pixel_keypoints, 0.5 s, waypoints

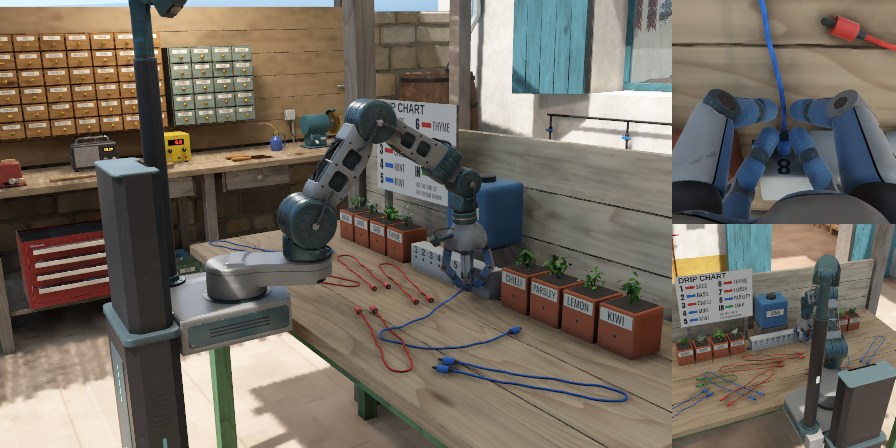R 335 146 1729, 11 95 28, 25 -30 92, 24, tips 0 -22 157, 21 0 157, 0 21 157, -20 0 157. Base. Camera 1466, -3 -97 -24

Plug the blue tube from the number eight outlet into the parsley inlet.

R625497463627571465627564462t500501500i500500500m500500500r500500500 B500500500
